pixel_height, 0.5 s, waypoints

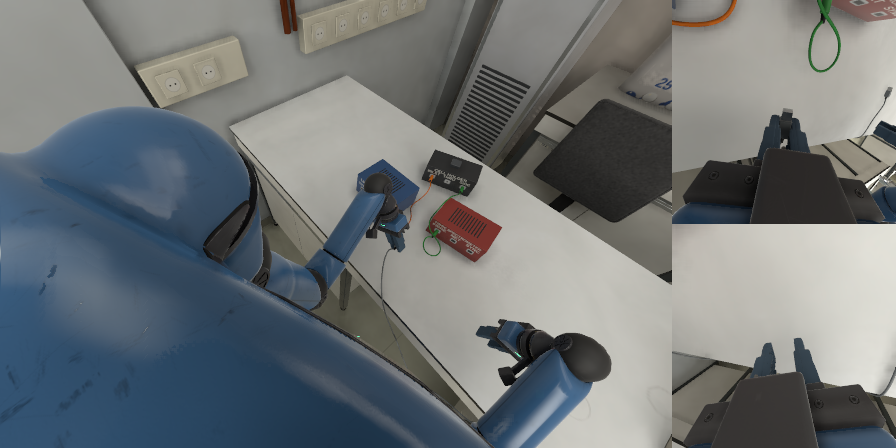R 389 705 104, -14 95 28, 73 28 -62, 28. L 194 712 370, 37 87 -33, 61 -49 -62, 14. Base. Head 42 58. Camera 794, 0 85 53, 100 0 0

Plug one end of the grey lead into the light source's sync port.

R507382081477504475503 L362215082534505518486 B500500500
